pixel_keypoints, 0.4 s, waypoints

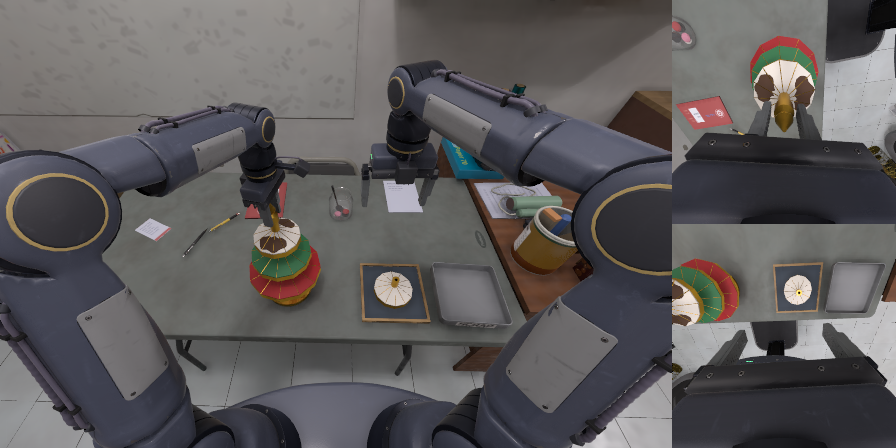R 120 -51 569, 0 66 75, 100 -2 2, 110. L -149 -21 639, 0 66 75, -24 72 -64, 36. Base. Camera 802, 0 -66 -75

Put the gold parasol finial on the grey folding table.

R567388501 L425424500424491517447480484 B500500500
